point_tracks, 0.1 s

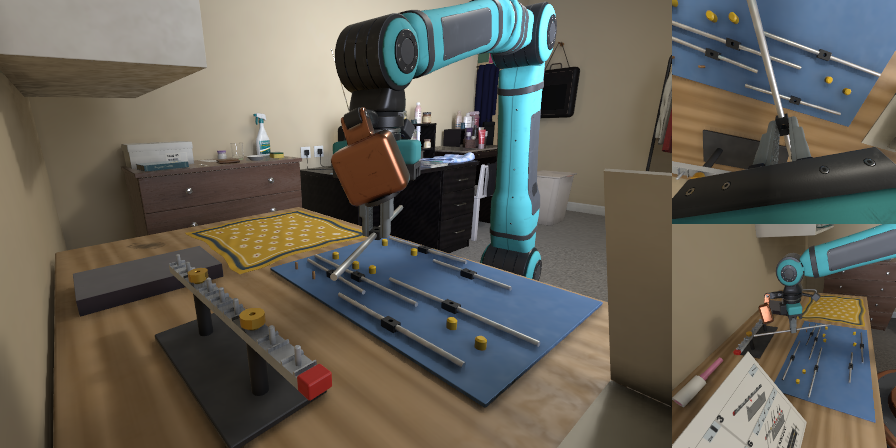R 58 5 506, 3 96 28, 93 8 -37, 15. Base. Camera 303, -3 -96 -27
0: (375.5, 140.5, 0.473)
1: (363.7, 225.8, 0.513)
2: (387.3, 227.7, 0.500)
base: (0.000, 0.000, 0.000)

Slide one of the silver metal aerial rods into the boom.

0: (361.0, 141.7, 0.423)
1: (355.1, 236.4, 0.461)
2: (368.7, 238.8, 0.450)
